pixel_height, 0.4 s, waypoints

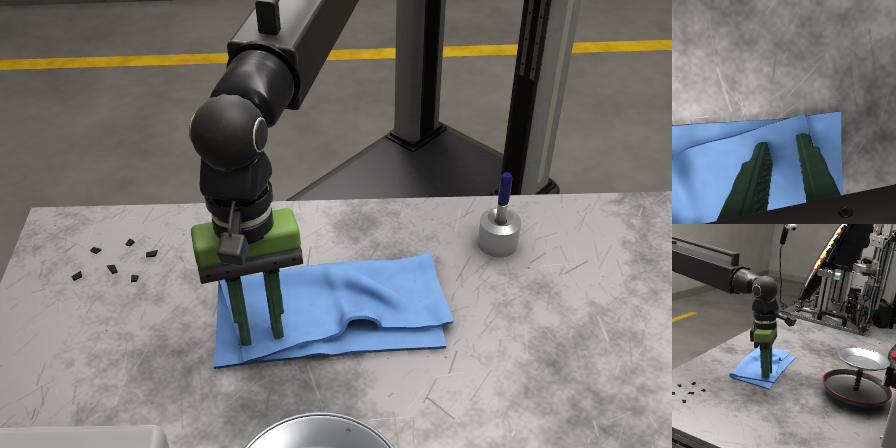R -113 729 613, 4 99 -14, -97 0 -24, 26. Camera 756, -2 68 73, 100 4 0

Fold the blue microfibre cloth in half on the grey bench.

R260331019
